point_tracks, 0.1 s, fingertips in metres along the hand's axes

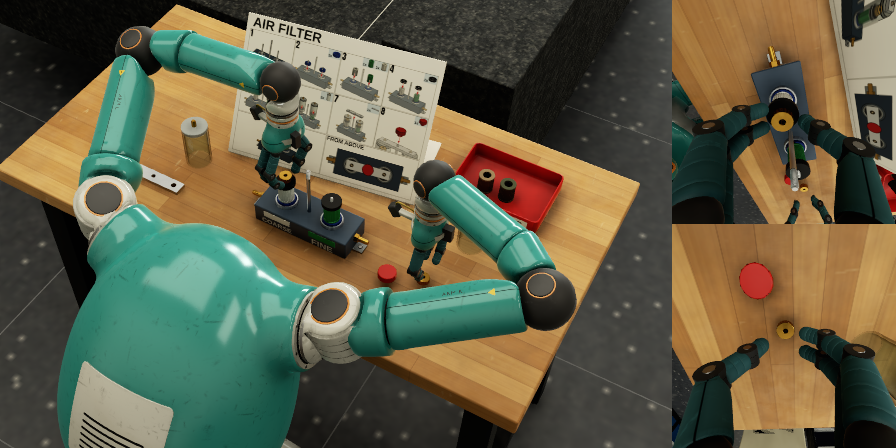R 168 77 1811, 0 64 77, 50 -67 55, 33, tips 0 -25 145, 12 25 147, -12 24 147. L -97 -98 1867, 0 64 77, 73 -52 44, 31, tips 0 24 145, 12 -25 146, -12 -24 146. Base. Camera 2337, 0 -64 -77
0: (428.9, 223.1, 1.718)
1: (417.8, 273.7, 1.796)
2: (430.4, 254.3, 1.825)
3 thumb: (0.000, -0.025, 0.145)
4 index: (0.012, 0.025, 0.147)
5 middle: (-0.012, 0.024, 0.147)
10: (282.3, 128.0, 1.775)
11: (294.9, 165.9, 1.878)
12: (274.9, 179.2, 1.855)
13 thumb: (0.000, 0.024, 0.145)
14 index: (0.012, -0.025, 0.146)
15 middle: (-0.012, -0.024, 0.146)
base: (0.000, 0.000, 0.000)

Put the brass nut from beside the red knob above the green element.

0: (428.8, 223.0, 1.718)
1: (417.8, 273.5, 1.796)
2: (430.3, 254.3, 1.825)
4 index: (0.012, 0.024, 0.146)
5 middle: (-0.012, 0.025, 0.146)
10: (282.1, 127.7, 1.775)
11: (289.2, 162.7, 1.883)
12: (280.6, 181.7, 1.851)
13 thumb: (0.000, 0.025, 0.144)
